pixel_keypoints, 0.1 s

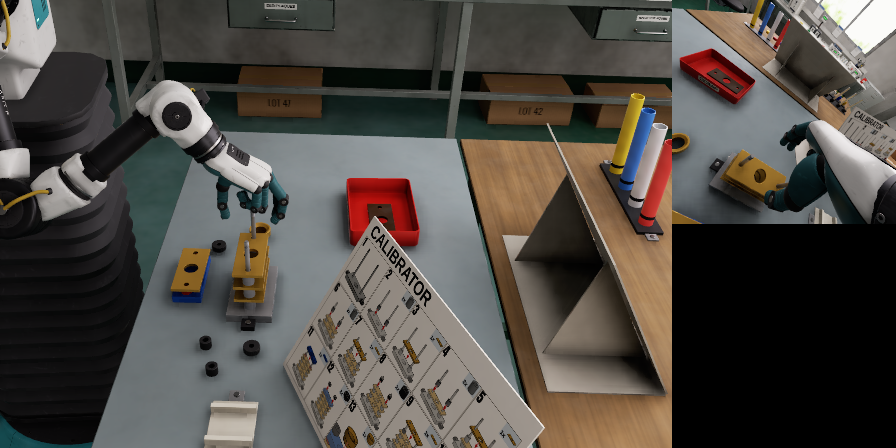R -145 -19 1216, -3 81 58, 100 3 0, 69, tips 15 5 124, 24 89 126, 6 88 126, -10 41 66, -21 39 60. Base. Camera 1683, 3 -81 -58

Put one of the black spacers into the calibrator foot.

R412400476395493476434493479t500512500i500489500m500487500r500500499l500500500
